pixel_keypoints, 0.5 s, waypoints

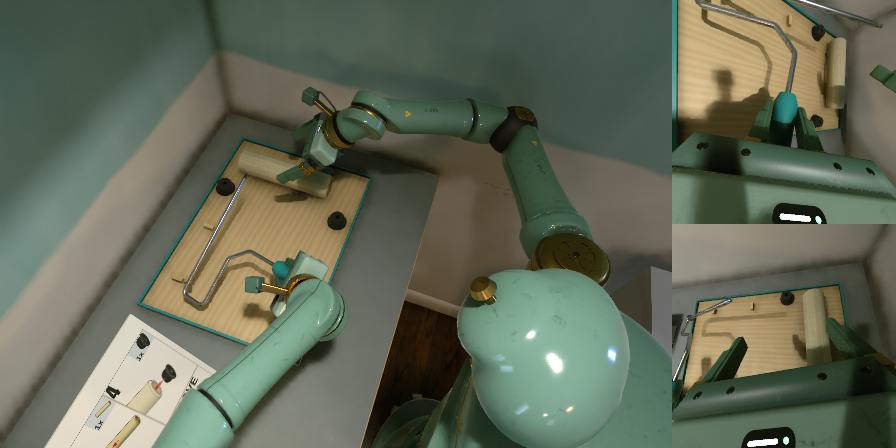R -93 -142 943, -73 24 64, 19 -82 53, 110. L -93 92 856, -32 -16 93, 47 -88 1, 31. Base. Camera 911, 5 -53 -84

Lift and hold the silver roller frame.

R496365500447432500462363500 L457656449464578441455604460
